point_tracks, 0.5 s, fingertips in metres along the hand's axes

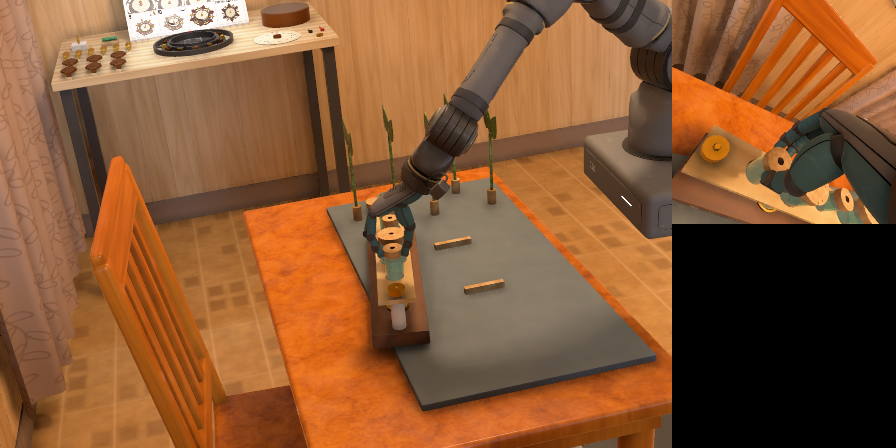R 89 40 1507, 12 92 38, -96 1 29, 24, tips 13 21 105, 18 58 106, 3 58 105. Base. Camera 845, -11 -89 -43
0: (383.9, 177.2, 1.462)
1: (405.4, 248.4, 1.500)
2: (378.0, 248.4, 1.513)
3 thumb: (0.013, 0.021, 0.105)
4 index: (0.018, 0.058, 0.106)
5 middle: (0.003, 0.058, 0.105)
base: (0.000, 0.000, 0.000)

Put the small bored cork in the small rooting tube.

0: (384.2, 180.7, 1.464)
1: (401.0, 251.7, 1.505)
2: (382.8, 251.7, 1.513)
3 thumb: (0.013, 0.031, 0.103)
4 index: (0.018, 0.052, 0.104)
5 middle: (0.004, 0.054, 0.104)
